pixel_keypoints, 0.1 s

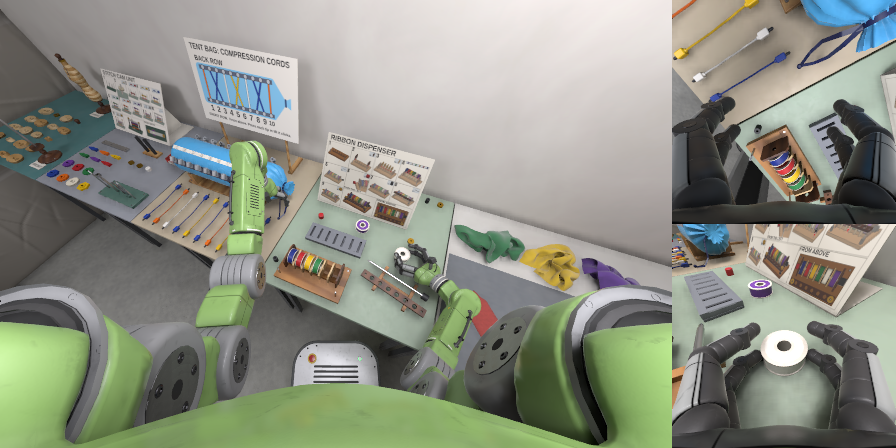R 263 116 863, -49 -50 72, 85 -44 28, 52, tips 18 -34 147, 18 34 147, -18 35 147, -18 -35 147. L -243 -55 809, -5 48 88, 80 -51 33, 110, tips 18 63 147, 18 -63 147, -18 -62 147, -18 63 147. Base. Head 0 57. Camera 821, 0 -54 -84

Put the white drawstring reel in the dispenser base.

R592572488560549487576534491t500500500i500500500m500499500r500501500 L424445500449462502415490498i500500500m500500500r500500500 B500500500 E499500
